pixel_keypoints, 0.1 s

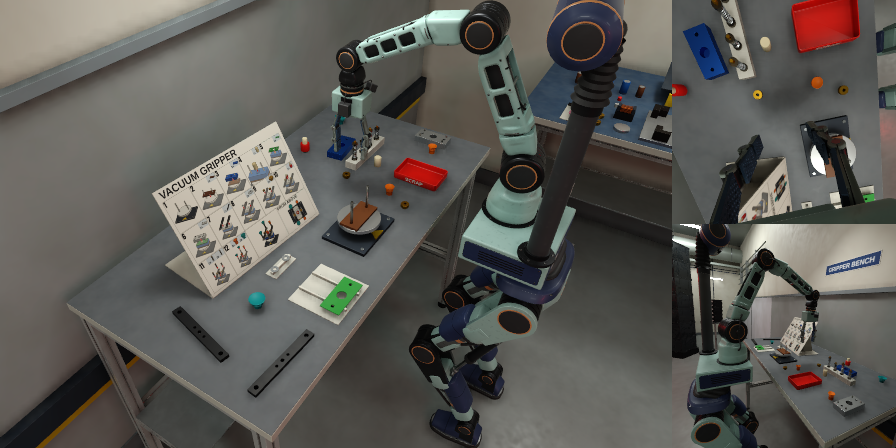R 43 -221 1533, 0 76 65, 87 32 -38, 76. Base. Camera 1857, 0 -76 -65

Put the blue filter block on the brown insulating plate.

R511322530498370528525382530
